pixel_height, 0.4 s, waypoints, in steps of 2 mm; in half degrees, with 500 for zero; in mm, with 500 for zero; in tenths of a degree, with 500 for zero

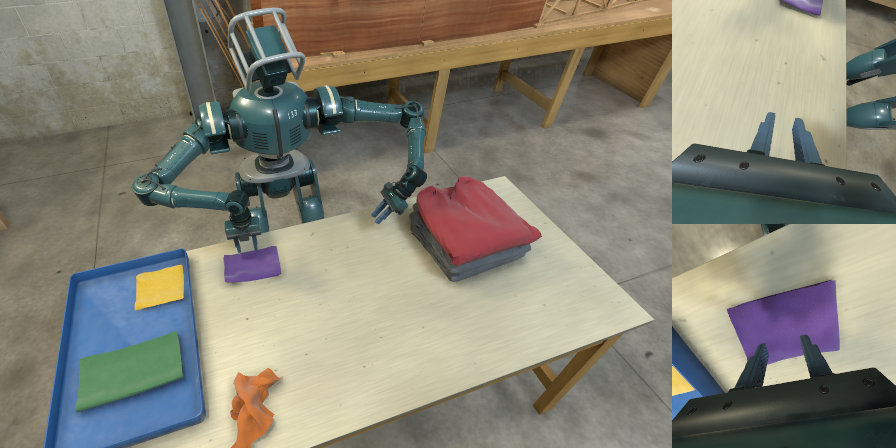R -308 1045 949, -1 100 0, 97 0 22, 46. L 152 1032 1087, -61 77 -20, -30 0 95, 26. Base. Camera 1938, 0 70 71, 100 0 0

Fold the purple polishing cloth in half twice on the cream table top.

R276251426498498507500 L376216453 B500500500
